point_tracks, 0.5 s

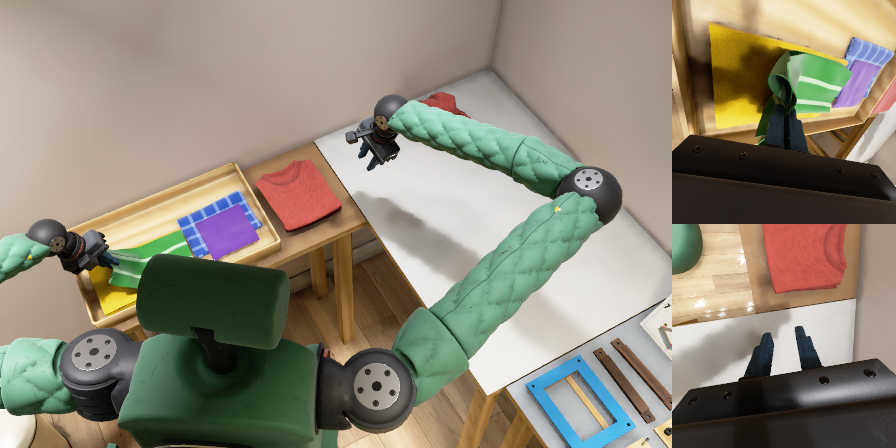R 80 -163 1820, -25 44 86, -54 -80 25, 30. L -566 98 1803, 45 32 83, 76 -62 -18, 4. Base. Camera 1620, -4 -57 -82
0: (380.3, 133.5, 1.716)
1: (371.5, 166.9, 1.814)
2: (360.8, 151.7, 1.826)
10: (75.6, 248.0, 1.703)
11: (114.7, 258.9, 1.801)
12: (108.1, 264.6, 1.805)
base: (0.000, 0.000, 0.000)

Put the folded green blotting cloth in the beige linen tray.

0: (380.5, 133.6, 1.716)
1: (371.6, 166.9, 1.813)
2: (360.9, 151.7, 1.826)
10: (64.8, 264.5, 1.728)
11: (105.8, 272.3, 1.824)
12: (99.9, 277.9, 1.829)
